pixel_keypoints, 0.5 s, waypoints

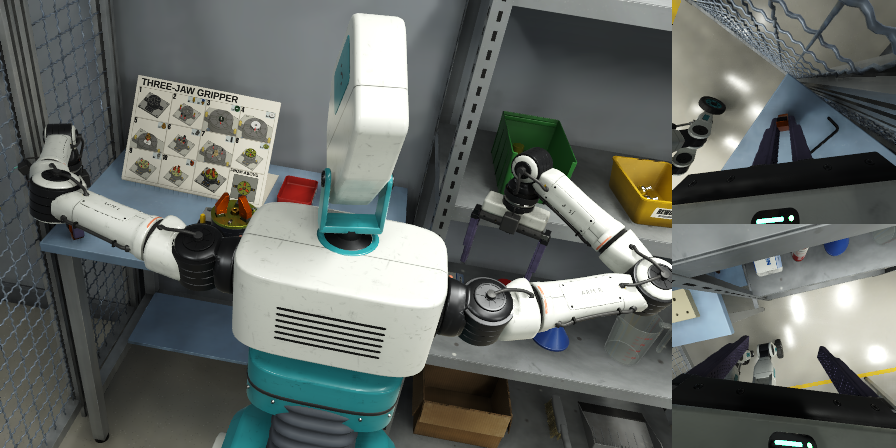R 349 95 1297, -12 81 58, 87 36 -32, 128. L -647 14 1475, -12 81 58, -59 -53 61, 17. Base. Camera 969, 12 -81 -58

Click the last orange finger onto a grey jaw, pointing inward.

R673497500 L253421488257480484260486492 B500500500
